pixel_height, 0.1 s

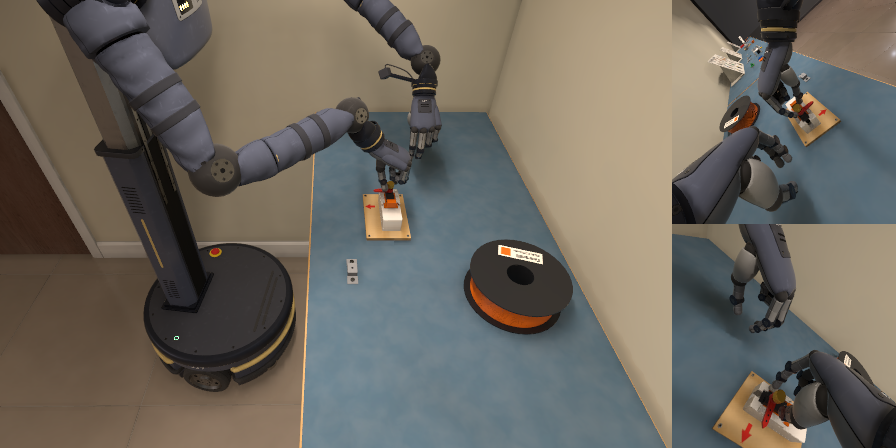R 140 643 814, 0 100 0, 100 0 4, 6, tips 2 31 125, 28 60 126, 6 45 70, -10 41 63, -22 40 57. L 211 627 937, 0 100 0, 2 0 100, 26, tips 15 -27 125, 24 -67 126, 7 -68 125, -10 -40 66, -22 -39 59. Base. Camera 729, 1 69 72, 100 -1 0

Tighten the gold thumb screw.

R390182086500500500494t504510499i497491498m500500499r500500500l500500500 L413149102t500501500i500500500m500500500r500500500l500500500 B500500500
